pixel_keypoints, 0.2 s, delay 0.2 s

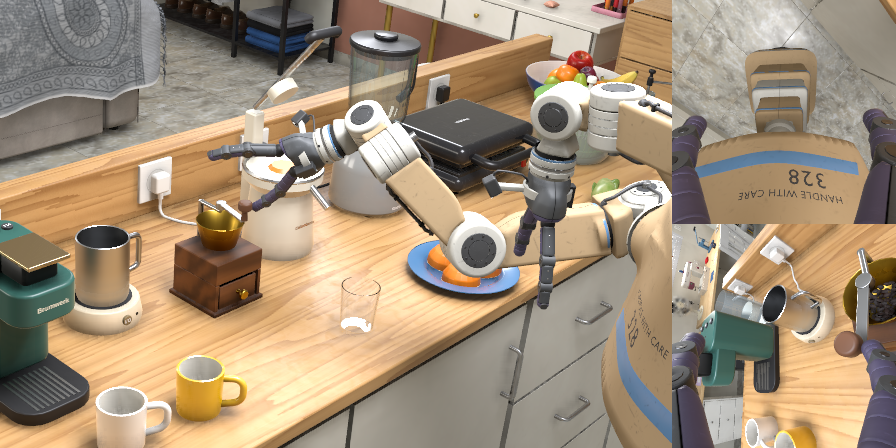R -159 -71 1828, -91 35 24, 40 53 75, 126, tips 0 -74 146, 0 74 146. L 269 66 1542, -9 90 43, -6 -44 90, 126, tips 0 75 146, 0 -74 147. Camera 1009, 10 -90 -43

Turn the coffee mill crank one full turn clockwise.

R444417488357398481388477486t500500500i500499500 L708451500682533500705609500
